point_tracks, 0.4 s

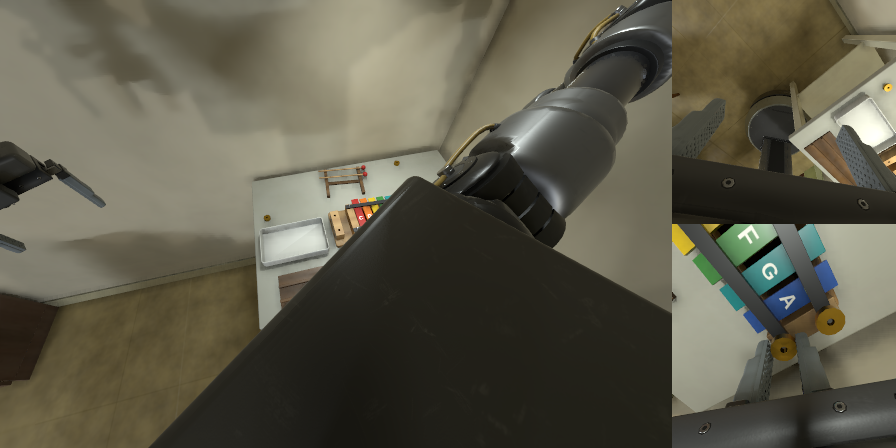R 483 -99 785, 0 54 84, 10 -84 54, 24. L -473 -5 380, 0 54 84, 66 -63 41, 110. Base. Head -49 57. Camera 691, 0 -54 -84
0: (492.8, 169.4, 0.684)
1: (474.1, 199.7, 0.773)
2: (471.2, 190.1, 0.797)
10: (-44.8, 167.0, 0.279)
11: (98.0, 197.6, 0.406)
12: (8.3, 245.9, 0.354)
base: (0.000, 0.000, 0.000)
head: (-0.851, 1.001)

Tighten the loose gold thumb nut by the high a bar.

0: (493.0, 169.5, 0.684)
1: (469.0, 197.0, 0.780)
2: (476.4, 192.6, 0.790)
10: (-44.5, 167.0, 0.279)
11: (98.1, 197.6, 0.406)
12: (8.5, 245.9, 0.354)
head: (-0.849, 1.001)
